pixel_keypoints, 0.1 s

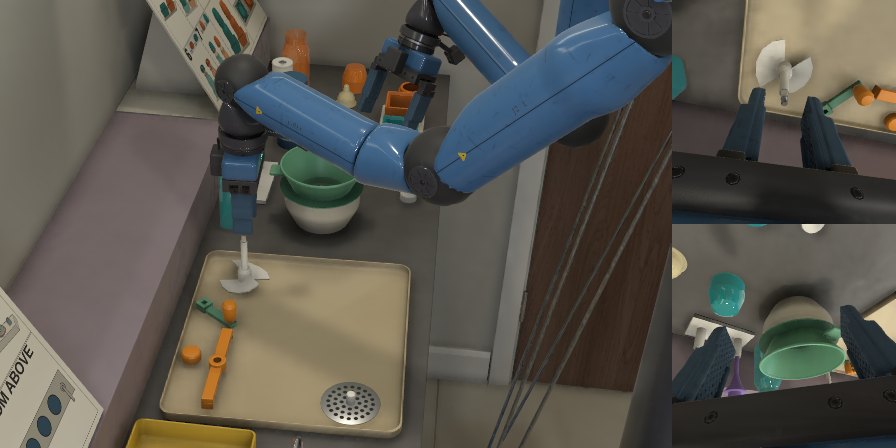R 85 -178 1802, -36 89 28, 64 45 -62, 94. L -134 -10 1593, -3 82 57, -6 57 -82, 34. Base. Camera 1034, 3 -82 -58

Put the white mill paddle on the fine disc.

R577239500 L406396505 B500500500
